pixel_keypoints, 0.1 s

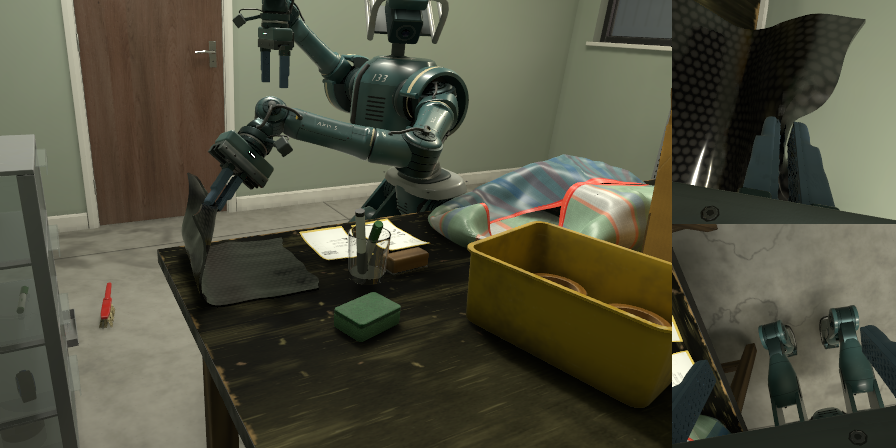R -151 -354 1287, -5 93 36, -47 -34 82, 110. L -215 -40 931, -42 81 -41, -62 -59 -52, 8. Camera 450, 5 -93 -36

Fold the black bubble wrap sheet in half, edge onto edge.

R438207500 L434404523396469523405480519
